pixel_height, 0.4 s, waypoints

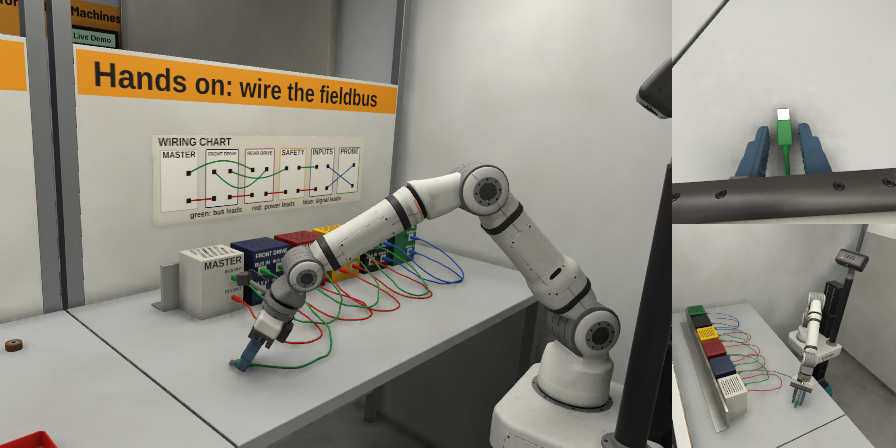R -151 494 950, -47 88 3, 5 -1 100, 30. Base. Camera 510, 1 21 98, 100 -6 0

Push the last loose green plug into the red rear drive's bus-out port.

R244359015500500500470 B500500500
